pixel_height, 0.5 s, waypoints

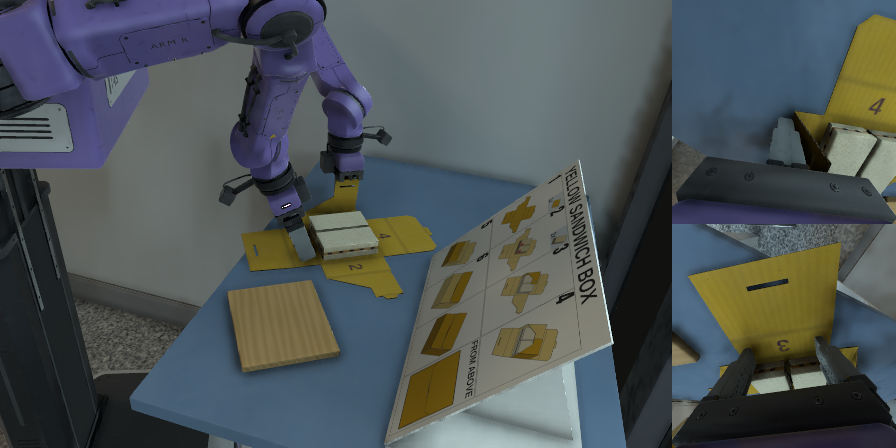R -35 575 865, 33 94 9, -28 0 96, 84. L 44 578 1005, 1 100 -3, 29 -4 -96, 0. Base. Camera 592, 3 53 85, 100 -5 0

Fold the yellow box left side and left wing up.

R299240012500499501500 L344196037473500492500 B500500500
